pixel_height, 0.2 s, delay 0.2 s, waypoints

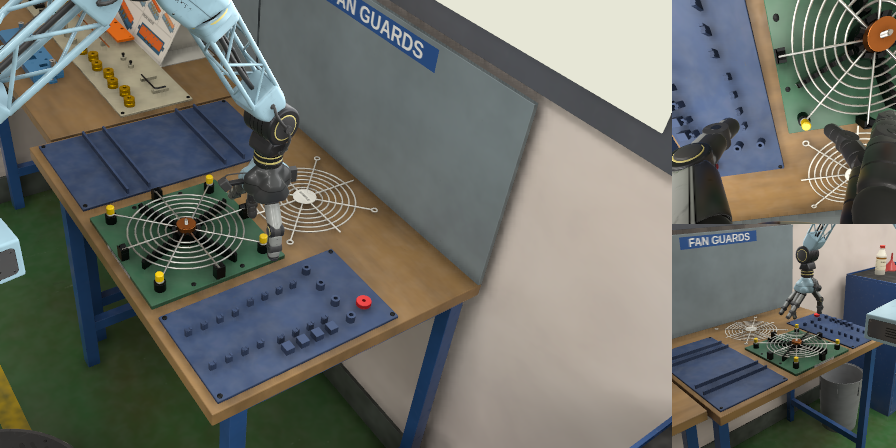R -48 1055 1260, -2 100 -1, -39 0 92, 117, tips 0 -74 176, 30 121 160, 0 67 178, -30 124 157. Camera 1164, 7 63 77, 99 -11 0

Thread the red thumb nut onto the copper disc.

R319248114502486499473t500512500i500503497m500482500r500499501
